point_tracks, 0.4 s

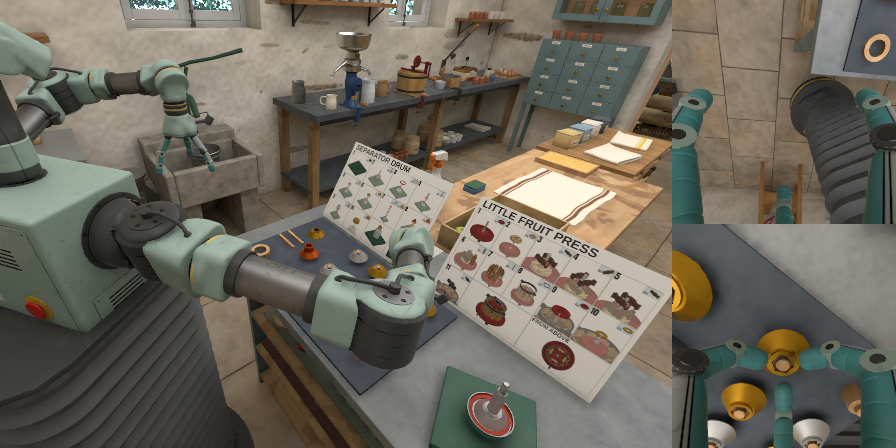R 146 244 821, -4 83 55, -71 37 -60, 33, tips 0 -25 132, 21 12 132, -21 12 132. L -448 -183 1018, -4 83 55, 96 19 -21, 142, tips 0 82 147, 71 -41 147, -71 -41 147. Base. Camera 1550, 4 -83 -55
0: (402.1, 287.2, 0.755)
1: (401.3, 317.3, 0.837)
2: (388.2, 329.1, 0.805)
3: (0.000, -0.025, 0.132)
4: (0.021, 0.012, 0.132)
5: (-0.021, 0.012, 0.132)
10: (178.0, 122.5, 0.952)
11: (210.1, 166.3, 1.000)
12: (163.7, 158.3, 1.035)
13: (0.000, 0.082, 0.147)
14: (0.071, -0.041, 0.147)
15: (-0.071, -0.041, 0.147)
base: (0.000, 0.000, 0.000)

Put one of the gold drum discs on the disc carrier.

0: (401.7, 289.8, 0.759)
1: (400.9, 319.4, 0.842)
2: (387.9, 331.3, 0.810)
4: (0.020, 0.012, 0.132)
10: (177.9, 122.5, 0.951)
11: (210.1, 166.3, 1.000)
12: (163.6, 158.2, 1.035)
